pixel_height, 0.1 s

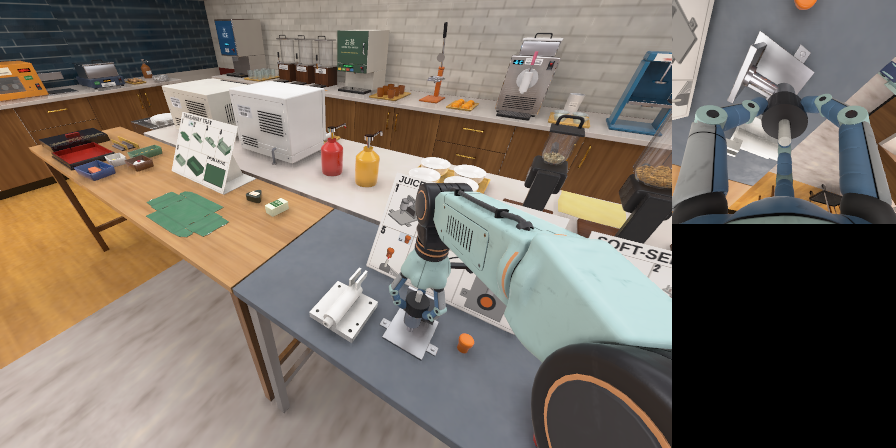R 175 493 384, 0 100 0, -52 0 -85, 42, tips 0 -29 146, 26 15 146, -24 15 146. Base. Camera 622, 0 59 81, 100 0 0

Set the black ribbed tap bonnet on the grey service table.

R418296149500501500485t500519492i473484486m526488487 B500500500
